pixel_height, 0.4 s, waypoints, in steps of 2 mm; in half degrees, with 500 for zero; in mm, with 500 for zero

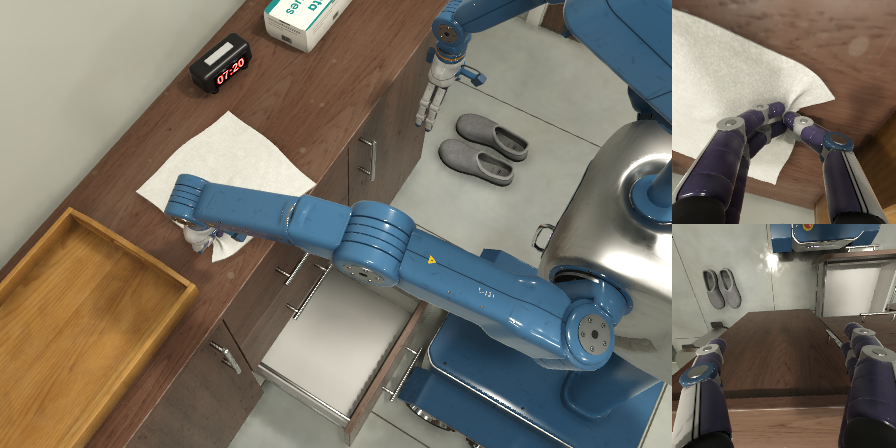R 202 1153 863, 0 100 1, -54 1 -84, 126, tips 0 -75 146, 12 74 147, -12 74 147. L -264 1135 539, -7 97 22, -46 17 -87, 0, tips 0 8 146, 12 -7 147, -12 -4 146. Camera 1955, -2 90 44, 100 2 0

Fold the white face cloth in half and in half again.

R440097401i500500500m500500500 L210220430500501500500t500488495i500510496m500505497
